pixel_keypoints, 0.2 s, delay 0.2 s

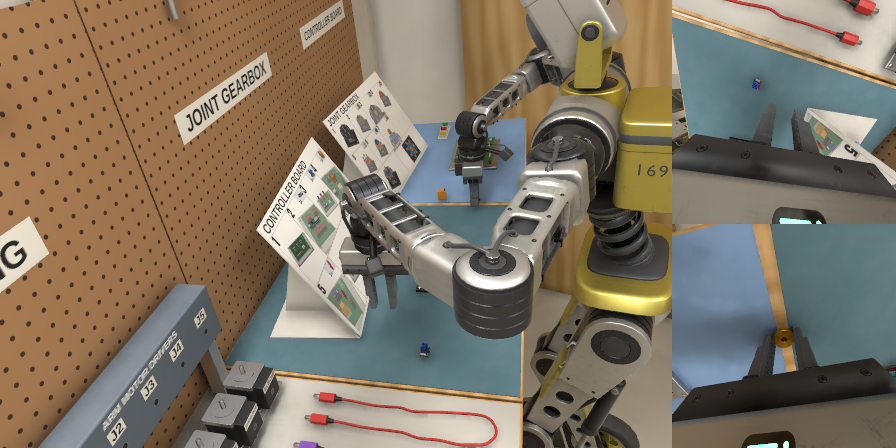R 367 -67 1406, 18 85 50, -25 53 -81, 26. L 83 134 933, 18 85 50, -95 2 30, 24. Base. Camera 728, -18 -85 -50

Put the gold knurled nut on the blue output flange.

R633374475635435469634440483 B500500500
